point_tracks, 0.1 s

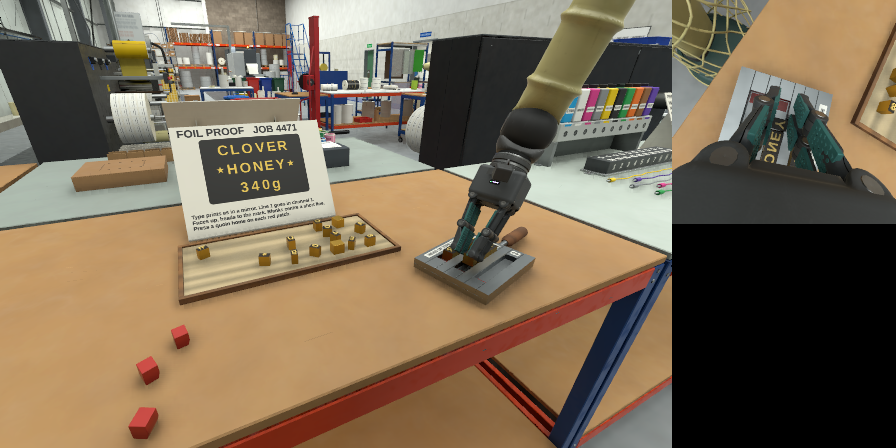R 243 41 581, -43 90 5, -64 -34 69, 20. Base. Camera 1210, 0 -90 -43
0: (498.8, 185.6, 0.575)
1: (479.5, 250.1, 0.567)
2: (458.8, 241.4, 0.595)
base: (0.000, 0.000, 0.000)

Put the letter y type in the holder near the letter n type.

0: (498.4, 187.3, 0.576)
1: (477.8, 251.2, 0.570)
2: (459.7, 243.5, 0.594)
